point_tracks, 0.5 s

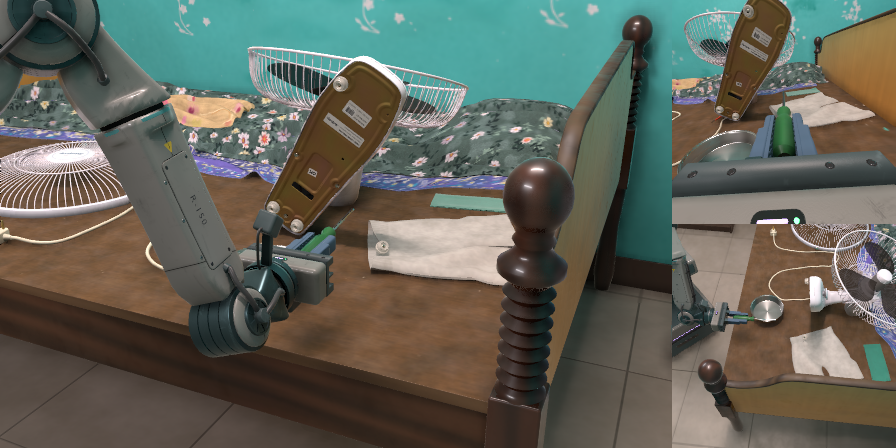R -24 27 959, 41 -35 84, 91 14 -38, 20. Camera 1007, -2 -92 -39
0: (274.7, 280.4, 0.858)
1: (304.0, 240.5, 0.966)
2: (330.9, 245.1, 0.951)

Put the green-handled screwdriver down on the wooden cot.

0: (287.7, 348.7, 0.875)
1: (322.3, 306.0, 0.981)
2: (335.6, 308.8, 0.974)
